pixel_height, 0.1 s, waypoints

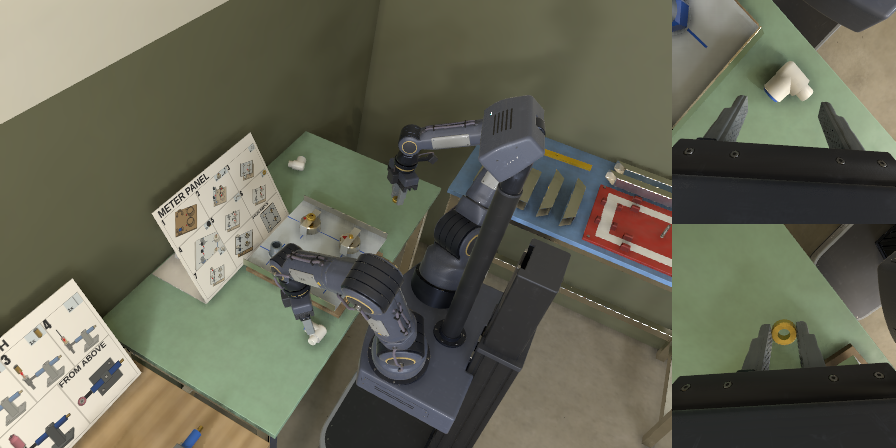R 312 1183 1328, 0 100 0, 38 0 -93, 26. L 48 1211 877, 25 97 5, 19 0 -98, 78. Base. Camera 1296, 7 70 71, 99 -10 0

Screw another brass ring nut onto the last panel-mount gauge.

R383202134500437500474 L307315085 B500500500
